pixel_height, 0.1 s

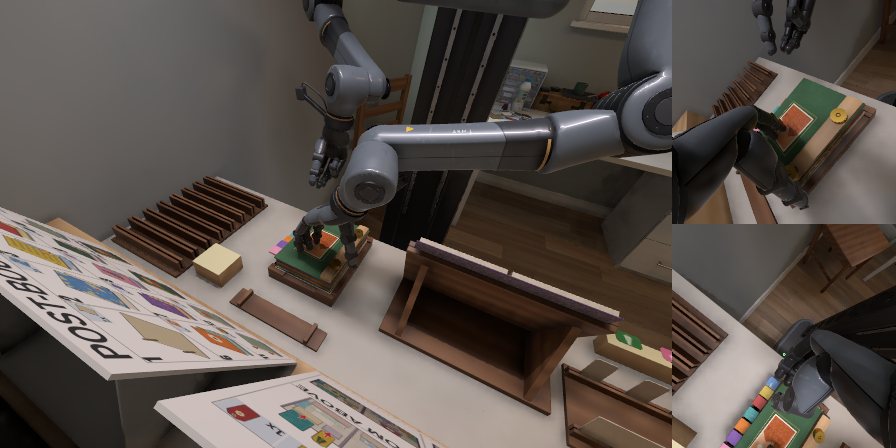R -20 382 624, -35 76 -55, 28 64 71, 18, tips 13 19 123, 24 55 124, 6 53 124, -14 43 56. L 23 428 433, 10 98 -14, 73 -17 -66, 91, tips 16 8 123, 29 -102 124, 6 -98 125, -18 -102 121. Base. Camera 513, 5 64 77, 100 -8 0

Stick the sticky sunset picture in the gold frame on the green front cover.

R314179131500500500501t500500500i500500499m500499500r500500500 L333244090500500500501t500500500i500499500m500497499r500500500 B500500500
